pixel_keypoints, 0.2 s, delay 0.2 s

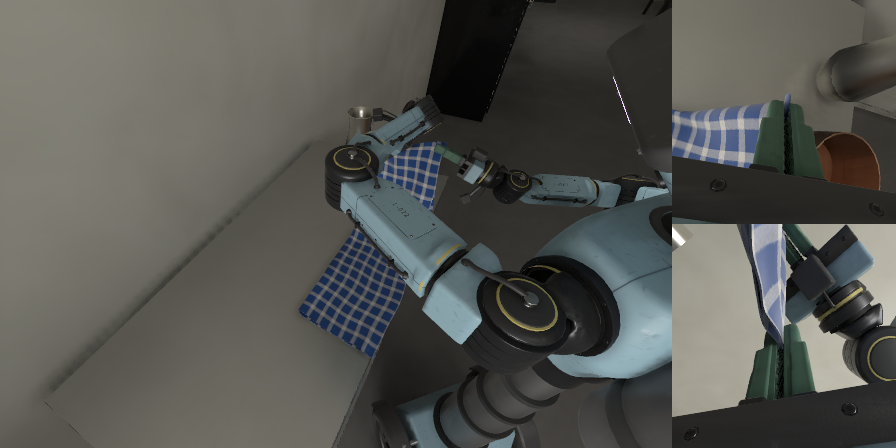R 282 -206 815, -83 -53 19, -47 46 -76, 3. L 122 -224 893, -41 15 90, 45 -82 34, 3. Camera 743, -1 -68 -73

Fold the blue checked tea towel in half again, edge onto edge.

R648394462606360456605363464 L567338460541361463540367467
